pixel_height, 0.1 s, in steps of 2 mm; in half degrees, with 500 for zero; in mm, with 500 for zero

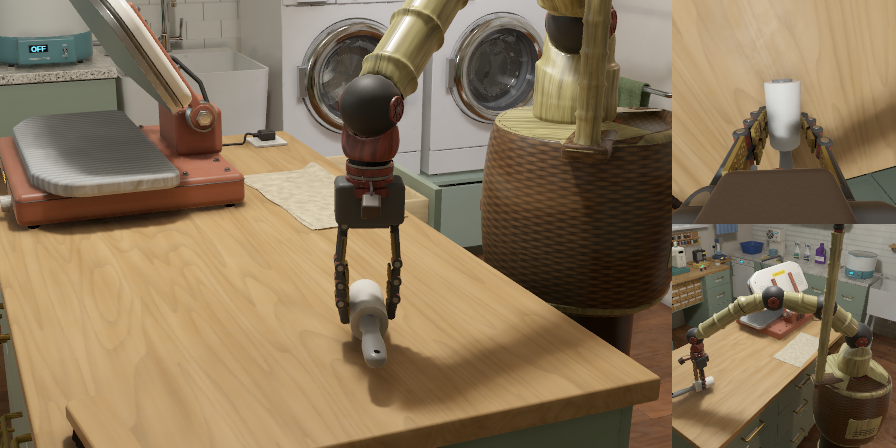R 45 545 1290, 0 100 0, 100 0 4, 50. Camera 1505, 0 32 95, 100 0 0

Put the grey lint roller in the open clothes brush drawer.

R367267504500500500490
